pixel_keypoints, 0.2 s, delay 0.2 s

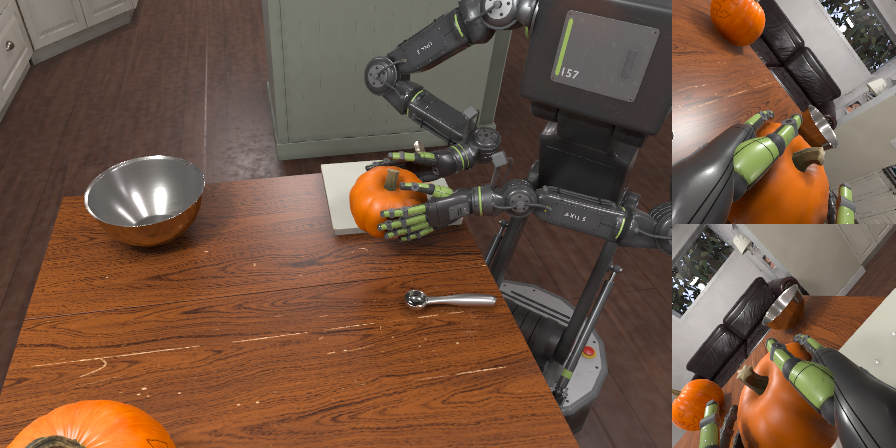R 147 -75 1219, -47 68 -57, -86 -20 46, 45, tips 69 88 86, 34 141 98, 5 153 102, -23 143 99, -48 119 87. L 148 -71 1203, -70 -37 62, 68 -59 42, 45, tips 69 -88 86, 33 -141 99, 5 -154 102, -22 -146 96, -49 -120 86. Camera 904, 0 -76 -65

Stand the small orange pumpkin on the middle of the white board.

R595375547578423555559415551t499500501i498496505m505485514r501495504l500500500 L603443565578400564558418573t500500500i500500500m499504504r505506506l500500501
